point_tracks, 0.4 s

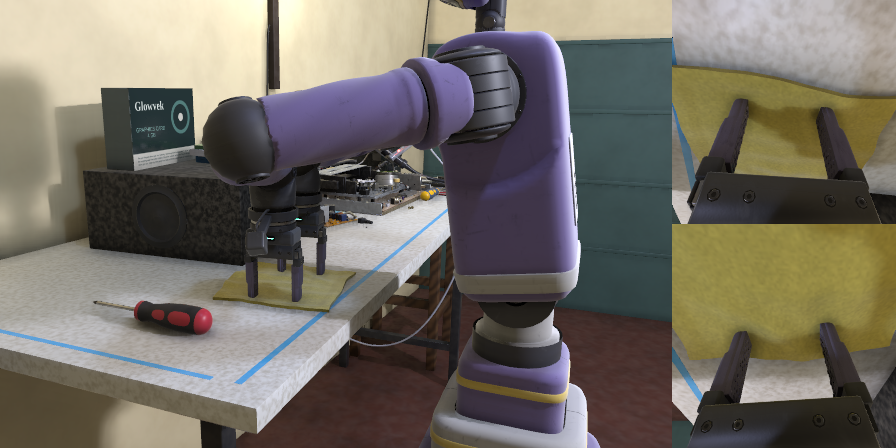R -58 68 976, -1 97 22, -97 -6 24, 56. L -89 96 853, -1 97 22, -97 -6 24, 56. Camera 298, 0 -98 -22
0: (299.7, 192.7, 0.949)
1: (322.3, 266.2, 0.966)
2: (278.3, 262.5, 0.985)
10: (272.2, 208.0, 0.827)
11: (249.2, 287.1, 0.862)
12: (298.6, 291.7, 0.844)

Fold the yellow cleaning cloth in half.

0: (299.7, 194.3, 0.949)
1: (320.5, 267.6, 0.968)
2: (280.1, 264.2, 0.985)
10: (272.2, 209.2, 0.827)
11: (251.2, 288.4, 0.862)
12: (296.7, 292.6, 0.846)
